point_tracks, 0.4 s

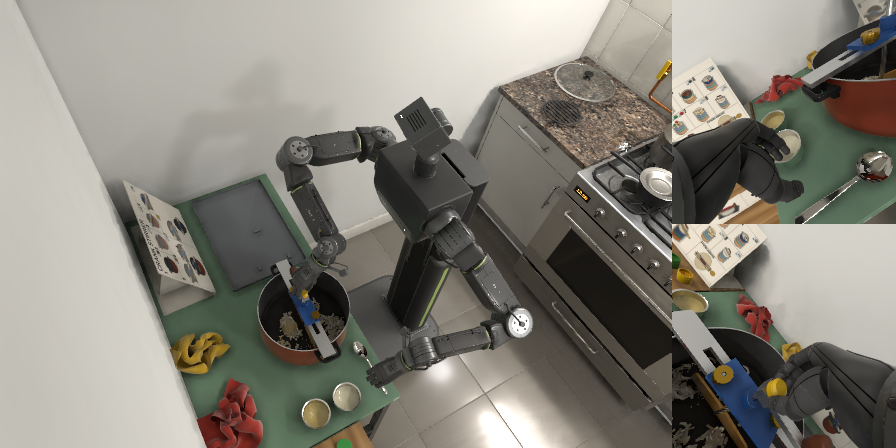R -101 213 1553, -12 55 82, -78 46 -43, 15, tips 13 26 104, 20 54 105, 5 51 105, -9 36 47, -18 35 43. L 127 452 1535, -17 39 90, 88 -35 32, 35, tips 13 -15 105, 18 -63 105, 3 -63 105, -10 -64 102, -24 -66 92. Base. Camera 1620, 6 -59 -81
0: (305.6, 273.1, 1.454)
1: (307.2, 288.3, 1.561)
2: (298.3, 294.0, 1.546)
3: (0.013, 0.026, 0.104)
4: (0.020, 0.054, 0.105)
5: (0.005, 0.051, 0.105)
6: (-0.009, 0.036, 0.047)
7: (-0.018, 0.035, 0.043)
10: (386.5, 364.2, 1.426)
11: (383.8, 365.4, 1.544)
12: (368.5, 373.5, 1.526)
13: (0.013, -0.015, 0.105)
14: (0.018, -0.063, 0.105)
15: (0.003, -0.063, 0.105)
16: (-0.010, -0.064, 0.102)
17: (-0.024, -0.066, 0.092)
base: (0.000, 0.000, 0.000)

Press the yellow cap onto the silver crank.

0: (305.5, 273.4, 1.455)
1: (305.3, 289.6, 1.559)
2: (300.1, 293.0, 1.550)
3: (0.015, 0.041, 0.100)
4: (0.018, 0.044, 0.102)
5: (0.005, 0.045, 0.102)
7: (-0.018, 0.034, 0.044)
10: (386.4, 364.2, 1.426)
11: (383.7, 365.4, 1.544)
12: (368.4, 373.5, 1.526)
13: (0.013, -0.015, 0.104)
14: (0.018, -0.062, 0.105)
16: (-0.010, -0.063, 0.102)
